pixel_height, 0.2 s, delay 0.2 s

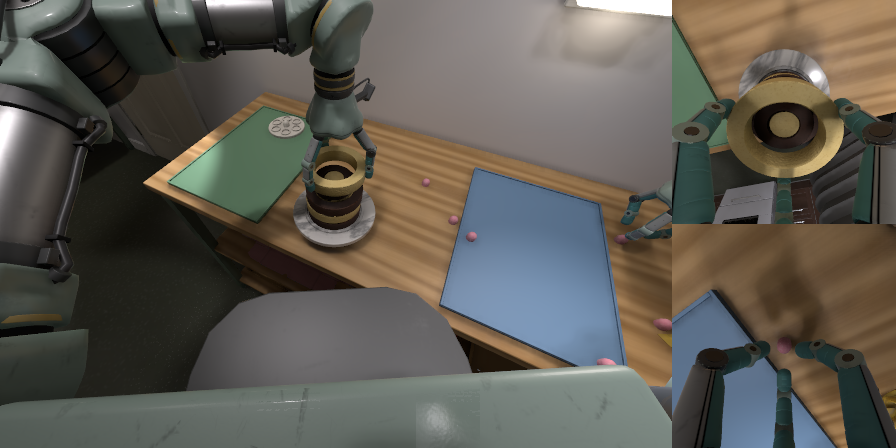R 686 463 315, 0 100 0, 5 0 -100, 33, tips 0 -26 145, 20 11 145, -20 12 144. L -4 332 380, 0 100 0, 98 0 -21, 118, tips 0 68 148, 58 -34 148, -57 -33 148. Base. Camera 510, 0 81 58, 100 0 0

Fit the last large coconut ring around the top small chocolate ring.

R634231040500500500510t500497501i505503502m495503502 L333166178500500500485t500485501i479513501m520511501 B500500500
